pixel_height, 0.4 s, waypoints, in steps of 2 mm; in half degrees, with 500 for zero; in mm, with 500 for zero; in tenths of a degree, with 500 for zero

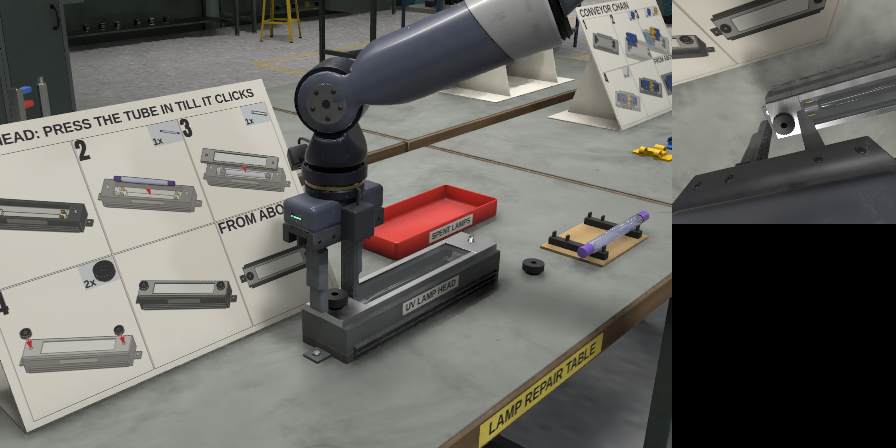R -2 395 780, 0 100 0, 69 0 72, 39. Base. Camera 1316, 0 37 93, 100 0 0

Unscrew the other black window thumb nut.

R335291461500597500500
